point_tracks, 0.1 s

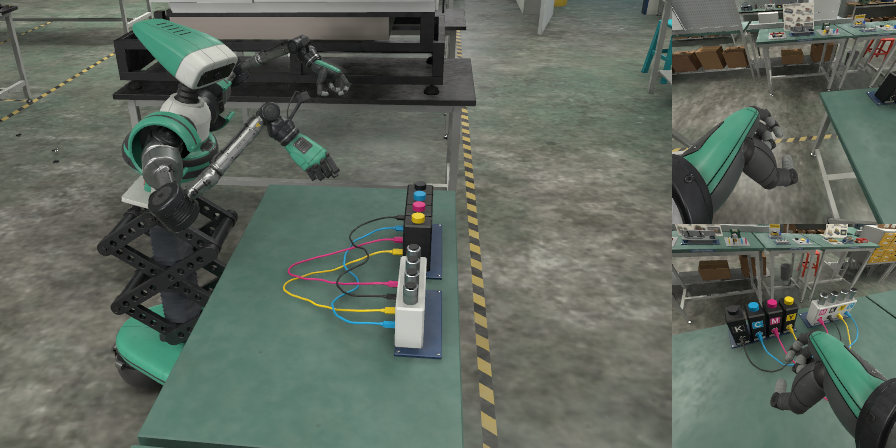R -24 -133 1781, 35 58 73, 67 39 -63, 18, tips 17 24 107, 17 70 107, 6 43 74, -10 41 66, -21 39 60. L -8 -426 2274, 7 99 -8, -100 7 -6, 18, tips 17 -24 107, 17 -70 108, 6 -43 74, -10 -40 66, -21 -39 60. Base. Camera 1754, -3 -88 -48
0: (308.8, 142.0, 1.693)
1: (321.3, 170.2, 1.793)
2: (330.8, 175.1, 1.769)
3: (0.017, 0.024, 0.107)
4: (0.017, 0.070, 0.107)
5: (0.006, 0.043, 0.074)
6: (-0.010, 0.041, 0.066)
7: (-0.021, 0.039, 0.060)
10: (330.1, 61.6, 2.284)
11: (326.9, 96.7, 2.273)
12: (338.2, 96.1, 2.275)
13: (0.017, -0.024, 0.107)
14: (0.017, -0.070, 0.108)
15: (0.006, -0.043, 0.074)
16: (-0.010, -0.040, 0.066)
17: (-0.021, -0.039, 0.060)
base: (0.000, 0.000, 0.000)

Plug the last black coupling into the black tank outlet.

0: (301.3, 141.2, 1.679)
1: (311.5, 168.8, 1.782)
2: (322.7, 172.8, 1.761)
3: (0.016, 0.023, 0.107)
4: (0.017, 0.071, 0.108)
10: (330.1, 61.6, 2.284)
11: (326.9, 96.7, 2.273)
12: (338.4, 96.0, 2.275)
13: (0.017, -0.023, 0.107)
14: (0.016, -0.071, 0.107)
